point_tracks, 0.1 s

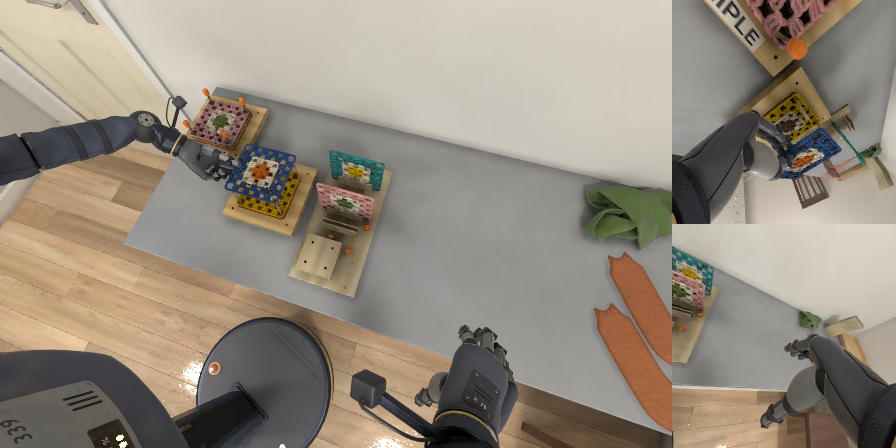R 158 203 436, 5 35 93, 67 -71 23, 96, tips 15 -12 123, 21 106 124, 4 106 125, -13 107 122, -28 104 102. L -251 -150 783, 95 28 -15, -5 -35 -94, 1, tips 15 -37 124, 24 -53 125, 5 -53 125, -10 -43 56, -22 -42 51. Base. Camera 794, -5 -35 -93
0: (477.9, 373.7, 0.323)
1: (420.7, 398.4, 0.422)
2: (468.0, 332.4, 0.449)
3: (0.015, -0.012, 0.123)
4: (0.021, 0.106, 0.124)
5: (0.004, 0.106, 0.125)
6: (-0.013, 0.107, 0.122)
7: (-0.028, 0.104, 0.102)
10: (196.5, 153.7, 0.801)
11: (236.0, 162.7, 0.773)
12: (238.9, 167.1, 0.793)
13: (0.015, -0.037, 0.124)
14: (0.024, -0.053, 0.125)
15: (0.005, -0.053, 0.125)
16: (-0.010, -0.043, 0.056)
17: (-0.022, -0.042, 0.051)
base: (0.000, 0.000, 0.000)

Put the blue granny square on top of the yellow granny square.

0: (478.3, 373.7, 0.324)
1: (421.1, 398.4, 0.422)
2: (468.3, 332.4, 0.449)
10: (198.0, 155.4, 0.809)
11: (237.2, 164.5, 0.781)
12: (239.9, 168.6, 0.800)
13: (0.016, -0.055, 0.117)
14: (0.022, -0.045, 0.121)
15: (0.005, -0.043, 0.120)
16: (-0.010, -0.044, 0.055)
